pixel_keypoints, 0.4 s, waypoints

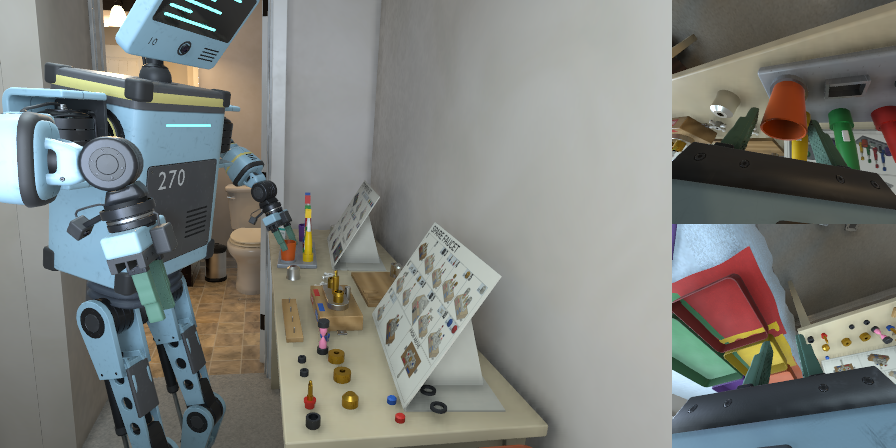R -249 117 660, 22 95 23, -4 -23 97, 33. L -164 73 1636, 42 91 2, 36 -19 92, 69. Base. Camera 1317, 4 -97 -22

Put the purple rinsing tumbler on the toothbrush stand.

R299502500319633500331611500 L438479498458520498447529498 B500500500
